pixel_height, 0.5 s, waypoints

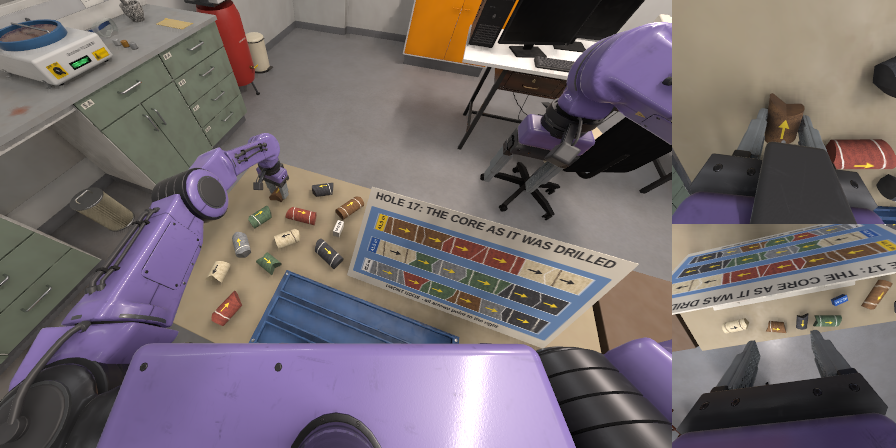R 365 352 322, 0 100 0, -94 0 35, 72. L -217 669 545, 0 100 1, 89 0 -46, 46. Base. Head 0 59. Camera 694, 0 86 52, 100 0 0

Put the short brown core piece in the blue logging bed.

R500187295500471500500 L275183080500503500488 B500500500
